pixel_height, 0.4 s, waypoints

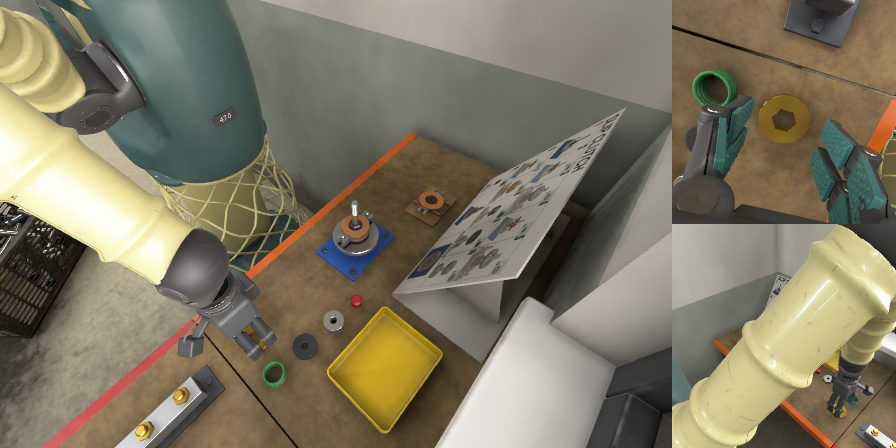R -195 539 189, 0 100 0, -73 0 68, 68. Base. Camera 588, -6 79 61, 100 7 0

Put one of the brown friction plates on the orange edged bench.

R253307093500500500500
